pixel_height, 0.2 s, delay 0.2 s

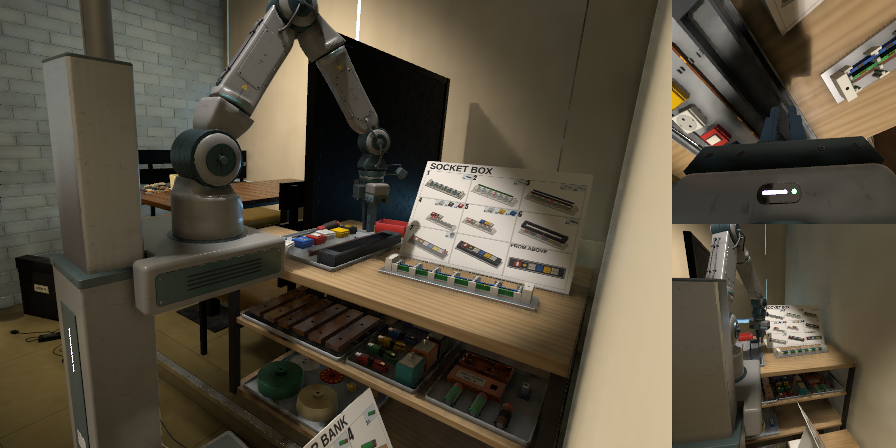R 99 232 1008, 1 100 0, 42 0 -91, 12. Base. Camera 323, 1 22 97, 100 -5 0

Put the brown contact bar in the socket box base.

R349221090499468500500
